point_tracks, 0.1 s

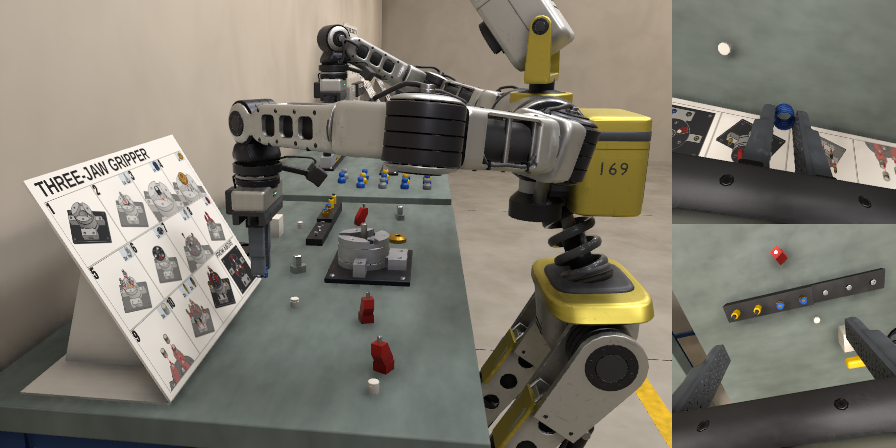R -5 -219 1481, 0 97 26, -13 26 -96, 110. L -111 59 929, 0 97 26, -13 26 -96, 19. Base. Camera 1257, 0 -97 -26
0: (332.8, 77.9, 1.449)
1: (336.7, 127.0, 1.543)
2: (329.1, 133.4, 1.418)
10: (257.0, 183.0, 0.898)
11: (256.5, 266.9, 0.911)
12: (263.0, 258.7, 0.948)
base: (0.000, 0.000, 0.000)

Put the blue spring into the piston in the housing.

0: (332.8, 77.6, 1.449)
1: (336.7, 126.8, 1.543)
2: (329.1, 133.2, 1.418)
10: (272.9, 166.0, 0.924)
11: (274.0, 246.0, 0.945)
12: (277.0, 242.1, 0.965)
